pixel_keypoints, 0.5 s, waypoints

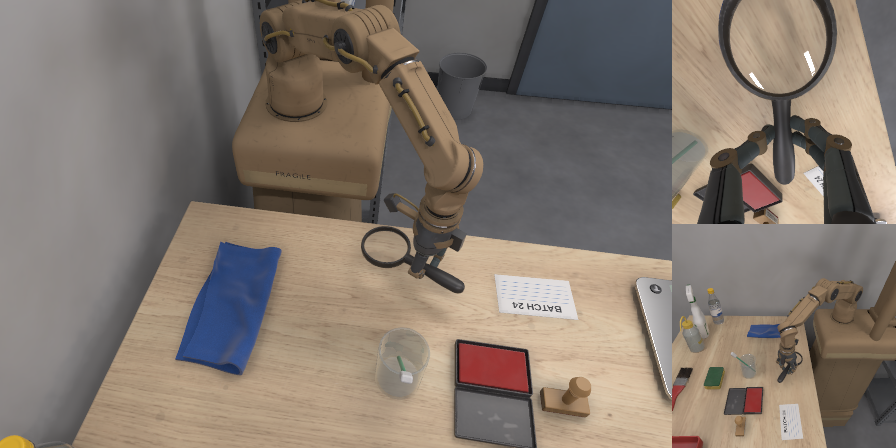R 145 69 775, -1 62 79, 60 -63 49, 12, tips 0 -15 121, 10 11 122, -10 13 122. Camera 695, 0 -64 -76

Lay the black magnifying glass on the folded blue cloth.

R496519447489585466501579452t500532480i500475486m500474486
